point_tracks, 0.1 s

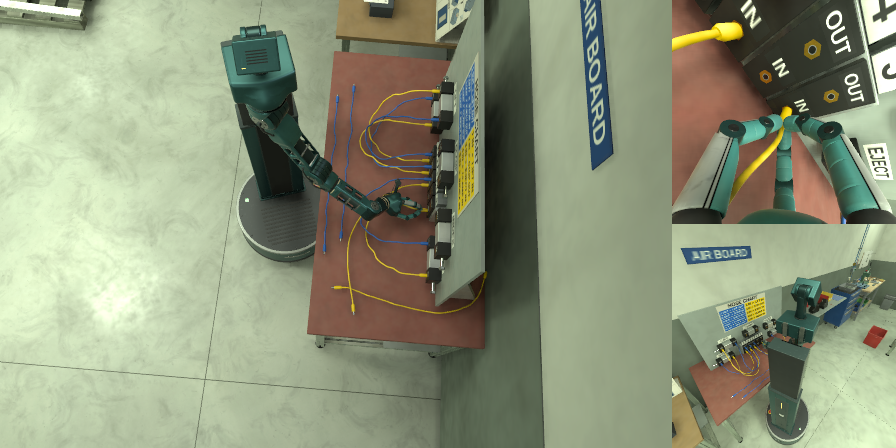R 340 -61 2203, 93 18 32, 11 69 -71, 4, tips 0 -11 151, 7 4 151, -9 5 151. Base. Camera 2122, 3 -30 -95
0: (391.2, 202.8, 2.165)
1: (416.7, 206.3, 2.212)
2: (417.9, 210.2, 2.195)
3: (0.000, -0.011, 0.151)
4: (0.007, 0.004, 0.151)
5: (-0.009, 0.005, 0.151)
base: (0.000, 0.000, 0.000)

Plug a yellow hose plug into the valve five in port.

0: (390.0, 202.3, 2.160)
1: (415.4, 204.9, 2.210)
2: (417.2, 210.5, 2.185)
3: (0.000, -0.016, 0.152)
4: (0.014, 0.008, 0.152)
5: (-0.014, 0.008, 0.152)
